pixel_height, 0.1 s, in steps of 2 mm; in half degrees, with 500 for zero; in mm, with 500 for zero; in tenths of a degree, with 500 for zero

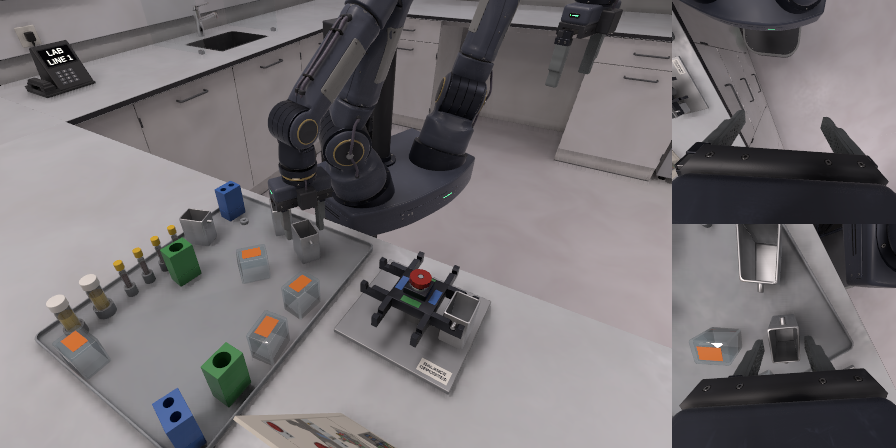R -77 494 615, 0 100 1, 91 0 42, 58. L 446 246 767, 0 100 0, 80 0 60, 110. Base. Camera 1471, -2 62 78, 100 2 0

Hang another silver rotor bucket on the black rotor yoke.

R304228486500500500500 L569072613 B500500500
